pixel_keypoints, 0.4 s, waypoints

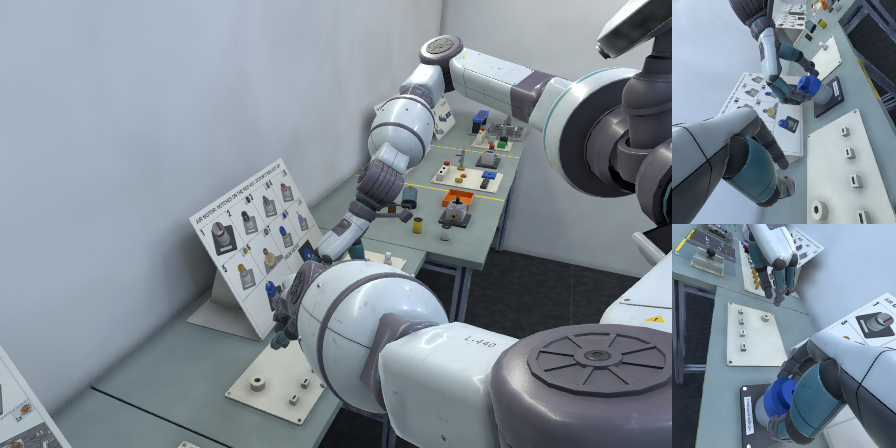R 4 143 1092, -2 90 43, -86 21 -47, 54, tips 21 20 153, 34 93 155, 9 96 154. L -103 198 890, -47 72 51, 2 59 -81, 4, tips 22 -40 153, 24 -76 155, 8 -54 93. Camera 684, 2 -90 -44

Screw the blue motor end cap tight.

R502522500511588495488598505t502524496i499487498m500486497 L472596500442670497443651502t500500500i500501500m500500500
